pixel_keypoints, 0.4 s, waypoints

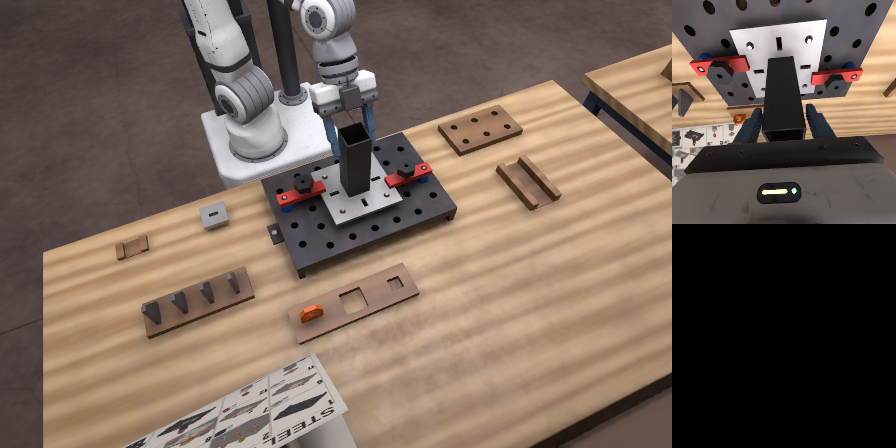R 33 -152 764, 20 82 53, 92 -34 17, 62. Base. Camera 1522, -5 -55 -83

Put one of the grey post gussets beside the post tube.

R503268473497376476534357475
